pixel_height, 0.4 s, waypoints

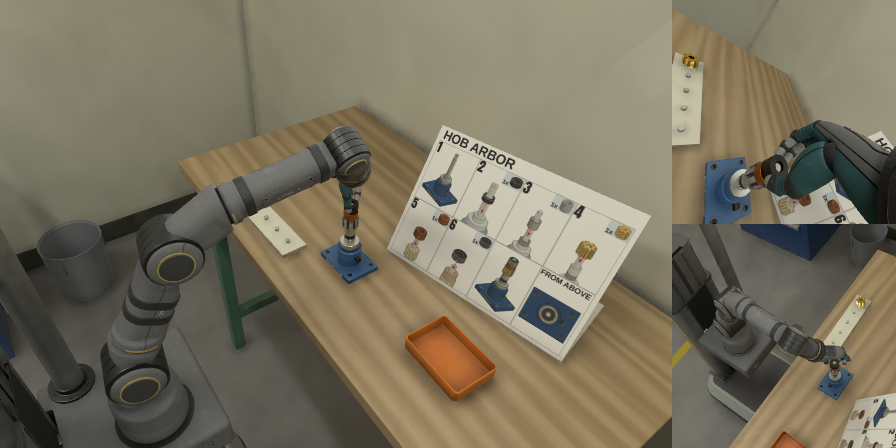R 37 613 784, 0 100 0, 27 0 96, 24, tips 13 21 104, 20 57 105, 6 58 105. Base. Camera 781, 1 65 76, 100 -1 0

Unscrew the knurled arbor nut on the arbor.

R350202168500500500507t500496500i500504500m500504500 B501500499
